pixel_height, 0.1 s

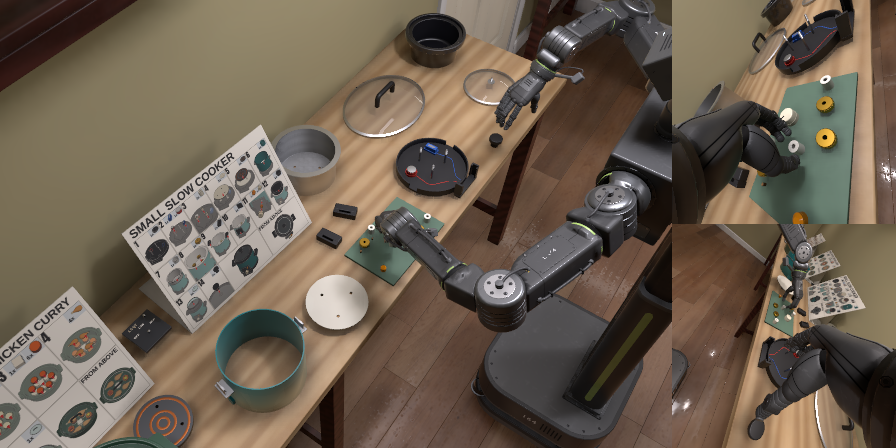R 460 1199 1239, 0 100 0, -83 0 -56, 81, tips 13 -10 103, 18 89 104, 3 90 105, -11 90 102, -24 88 86. L 137 1353 977, 1 100 0, 14 0 -99, 27, tips 13 -20 104, 20 -60 105, 5 -60 105, -8 -34 55, -18 -33 49. Base. Camera 1399, 0 80 60, 100 0 0

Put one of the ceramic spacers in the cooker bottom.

R519117201500500500500t500500500i500500500m500500500r500500500l500500500 L392239030500500500497t500499501i500502500m500501501r500499500l500500501 B500500500
